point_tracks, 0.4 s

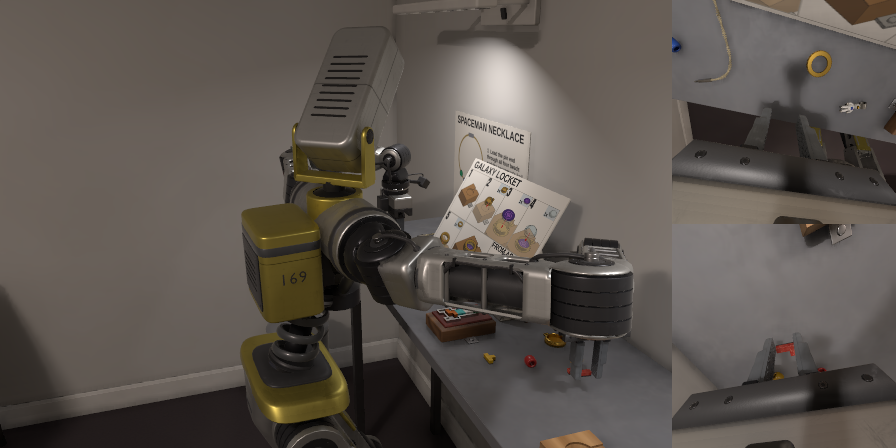R 429 251 986, 5 94 33, -100 7 -6, 26. L 154 35 1474, 4 94 33, 25 31 -92, 35. Base. Camera 636, -4 -94 -33
0: (592.5, 306.8, 0.946)
1: (598.3, 368.3, 0.988)
2: (572.4, 370.5, 0.985)
10: (394.7, 191.4, 1.434)
11: (398.9, 240.2, 1.448)
12: (391.4, 233.0, 1.499)
base: (0.000, 0.000, 0.000)

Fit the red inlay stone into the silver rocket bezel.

0: (593.1, 305.2, 0.945)
1: (596.1, 367.1, 0.986)
2: (575.5, 368.9, 0.984)
10: (394.7, 191.4, 1.434)
11: (398.9, 240.1, 1.448)
12: (391.4, 233.0, 1.499)
